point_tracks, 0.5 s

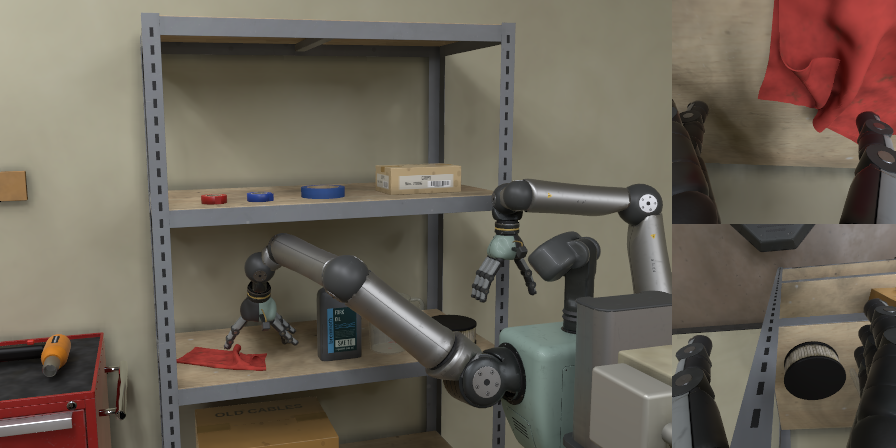R 425 169 1730, 2 99 15, -96 6 -27, 126, tips 0 -75 145, 23 74 147, 0 74 147, -23 74 147. L -208 308 1813, -9 86 50, -97 4 -25, 126, tips 0 75 145, 23 -97 134, 0 -74 147, -23 -99 132. Camera 623, -1 -99 -15
0: (505.7, 243.2, 1.712)
1: (530.6, 288.1, 1.750)
2: (478.2, 292.8, 1.711)
3: (0.000, -0.075, 0.145)
4: (0.023, 0.074, 0.147)
5: (0.000, 0.074, 0.147)
6: (-0.023, 0.074, 0.147)
10: (257.4, 303.8, 1.753)
11: (227.8, 342.9, 1.795)
12: (283.3, 338.2, 1.831)
13: (0.000, 0.075, 0.145)
14: (0.023, -0.097, 0.134)
15: (0.000, -0.074, 0.147)
16: (-0.023, -0.099, 0.132)

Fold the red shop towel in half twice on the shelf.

0: (505.9, 243.2, 1.712)
1: (530.7, 288.1, 1.750)
2: (478.3, 292.8, 1.711)
10: (248.5, 303.4, 1.748)
11: (219.8, 340.7, 1.798)
12: (275.9, 337.9, 1.824)
13: (0.000, 0.076, 0.145)
14: (0.023, -0.102, 0.130)
16: (-0.023, -0.102, 0.129)
